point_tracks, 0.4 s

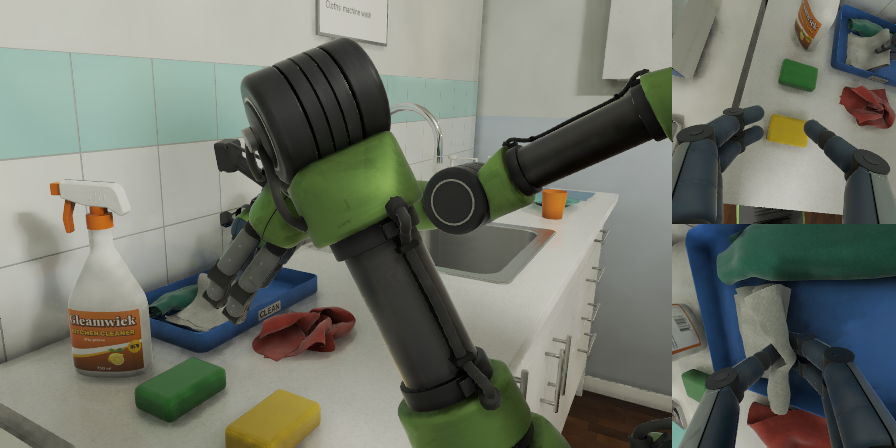R -187 115 938, -36 93 -8, 43 24 87, 0, tips 0 -8 146, 12 4 148, -12 4 147. L -85 62 517, -46 71 54, 43 -35 83, 40, tips 0 29 146, 12 -28 146, -12 -28 147. Base. Camera 381, 1 -97 -24
0: (253.8, 224.7, 0.948)
1: (225.2, 287.6, 0.929)
2: (232.1, 289.1, 0.947)
3: (0.000, -0.008, 0.146)
4: (0.012, 0.004, 0.148)
5: (-0.012, 0.004, 0.147)
10: (299.5, 196.1, 0.452)
11: (264.0, 274.1, 0.541)
12: (229.0, 302.3, 0.492)
13: (0.000, 0.029, 0.146)
14: (0.012, -0.028, 0.146)
15: (-0.012, -0.028, 0.147)
base: (0.000, 0.000, 0.000)

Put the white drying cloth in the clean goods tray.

0: (261.2, 233.9, 0.969)
1: (231.8, 295.0, 0.947)
2: (238.3, 296.6, 0.965)
3: (0.000, 0.007, 0.138)
4: (0.012, -0.009, 0.142)
5: (-0.012, -0.008, 0.142)
10: (299.3, 196.2, 0.452)
11: (263.9, 274.1, 0.541)
12: (228.8, 302.4, 0.492)
